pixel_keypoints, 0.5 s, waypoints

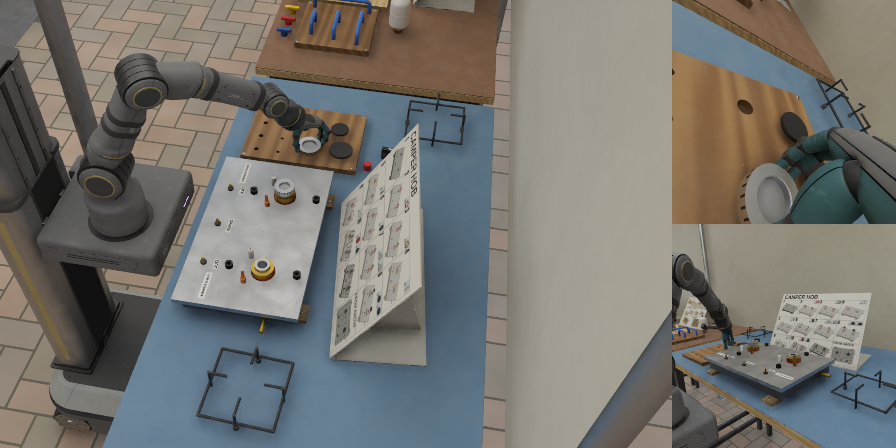R -65 -200 1776, -3 66 75, 86 -36 35, 51, tips 13 5 104, 20 69 105, 5 70 105. Base. Camera 1229, 3 -65 -76

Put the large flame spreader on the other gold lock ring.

R473296470463360473482350470t501513499i499494499m500494499
